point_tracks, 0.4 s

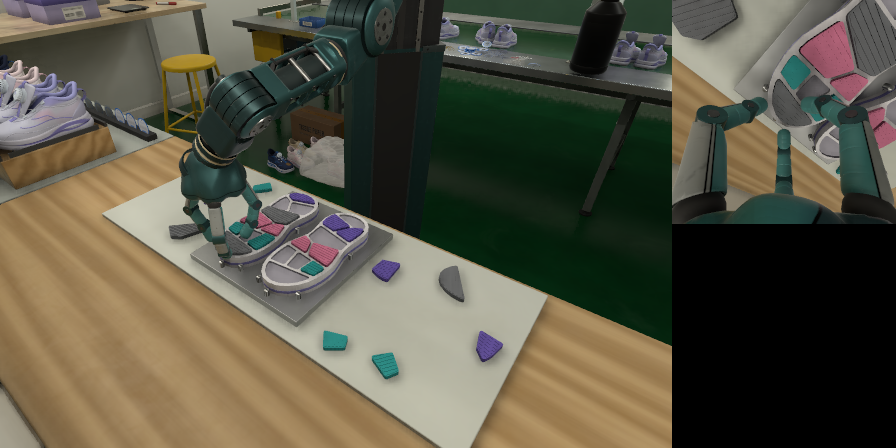R -179 23 682, 2 81 59, 93 20 -31, 46, tips 0 -31 152, 27 16 153, -27 16 153. Base. Camera 1300, -1 -81 -59
0: (212.2, 172.6, 0.611)
1: (209.3, 232.7, 0.692)
2: (243.3, 241.3, 0.672)
3: (0.000, -0.031, 0.152)
4: (0.027, 0.016, 0.153)
5: (-0.027, 0.016, 0.153)
base: (0.000, 0.000, 0.000)

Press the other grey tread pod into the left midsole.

0: (225.9, 169.6, 0.606)
1: (228.3, 233.4, 0.684)
2: (262.6, 238.7, 0.660)
